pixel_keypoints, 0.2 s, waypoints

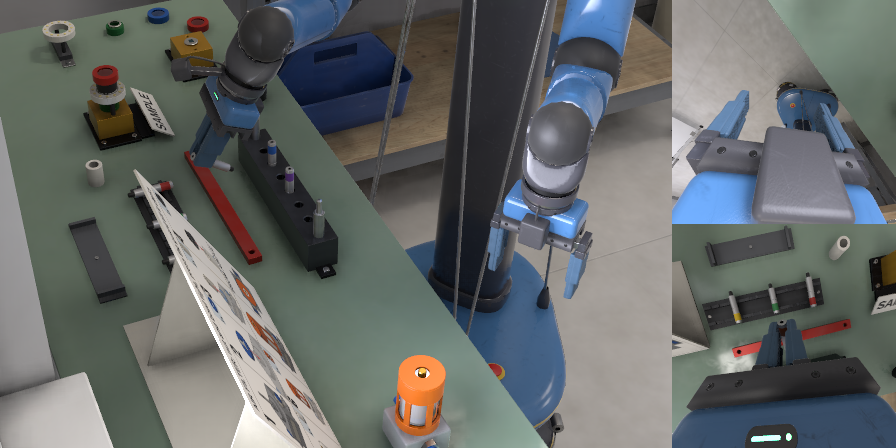R -195 -103 1643, -45 70 56, -35 -71 61, 11. L 258 62 1463, -2 75 66, -87 -33 35, 94. Base. Camera 1980, 2 -76 -65

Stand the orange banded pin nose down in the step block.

R444269530389355515386342511 L708463500655546500736591500 B500500500
